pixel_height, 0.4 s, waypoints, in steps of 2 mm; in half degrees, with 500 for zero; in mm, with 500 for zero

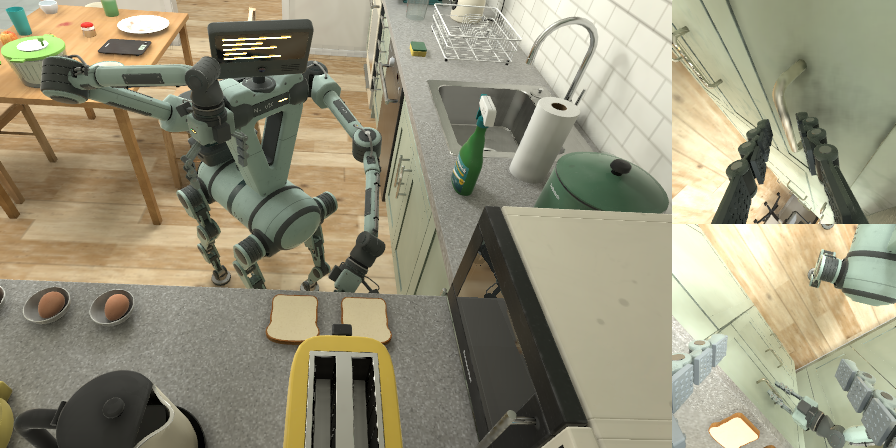R -232 622 769, 0 100 0, 71 0 71, 116. L 14 936 573, -50 65 -58, -1 -67 -74, 30. Camera 1686, 4 70 71, 100 -6 0

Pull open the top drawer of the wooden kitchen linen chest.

R219174532 L317325374500500500470
